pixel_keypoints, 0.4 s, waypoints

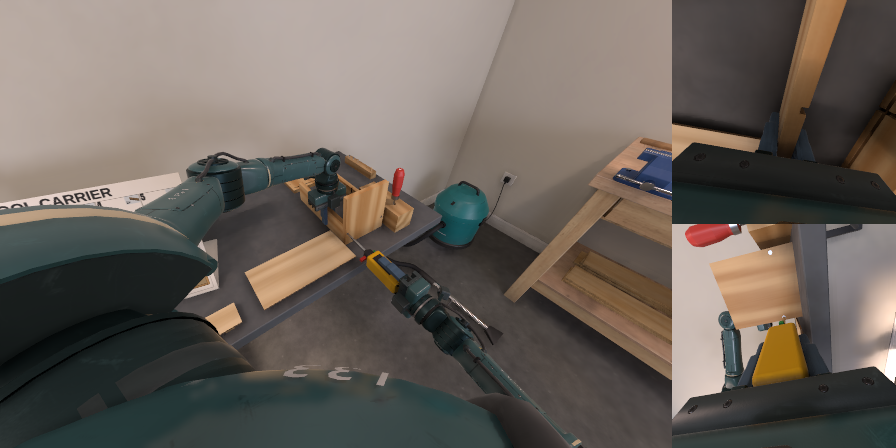R 121 114 615, -57 -56 61, 2 72 69, 42. L -26 -16 785, 0 73 68, 82 -39 42, 15. Base. Head 34 43. Camera 549, 0 -73 -68

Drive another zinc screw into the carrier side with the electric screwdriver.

R577610509543550514540569502 L491454511494496505490500512 B500500500
